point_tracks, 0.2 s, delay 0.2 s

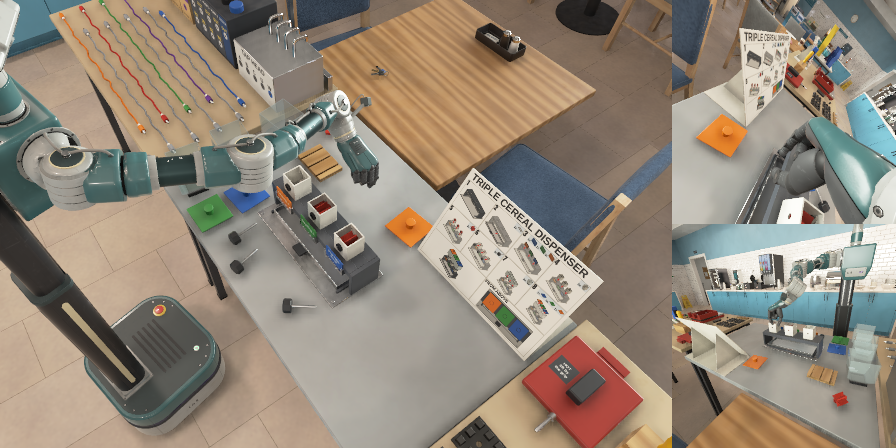R 79 -118 1433, 4 65 76, 66 55 -51, 10, tips 15 29 124, 15 65 125, 7 43 74, -10 40 66, -21 39 59. Base. Camera 1320, 0 -58 -82
0: (364.0, 145.8, 1.341)
1: (360.3, 176.6, 1.440)
2: (368.0, 182.3, 1.425)
3: (0.015, 0.029, 0.124)
4: (0.015, 0.065, 0.125)
5: (0.007, 0.043, 0.074)
6: (-0.010, 0.040, 0.066)
7: (-0.021, 0.039, 0.059)
base: (0.000, 0.000, 0.000)

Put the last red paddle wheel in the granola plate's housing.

0: (364.0, 145.6, 1.341)
1: (360.3, 176.5, 1.440)
2: (368.0, 182.2, 1.425)
4: (0.015, 0.064, 0.125)
5: (0.007, 0.044, 0.073)
7: (-0.021, 0.040, 0.059)
base: (0.058, -0.052, 0.232)
